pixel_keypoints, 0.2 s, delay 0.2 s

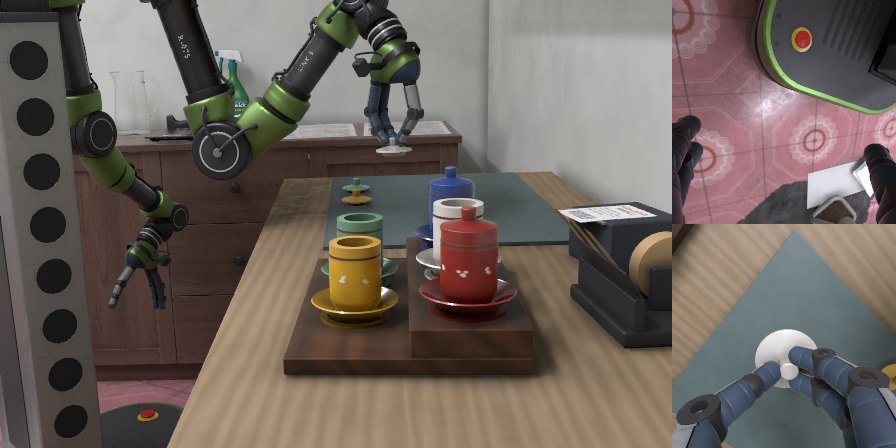R 97 -144 1301, 2 97 24, -72 -15 68, 5, tips 0 -11 145, 12 12 147, -12 11 147. L -489 194 1958, -12 99 -3, -56 -9 -82, 126, tips 0 75 145, 12 -74 147, -12 -74 147. Base. Camera 1114, -3 -97 -23

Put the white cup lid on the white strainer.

R571241405576365406567363407t500506497i500495498m500495499 L308544500 B500500500
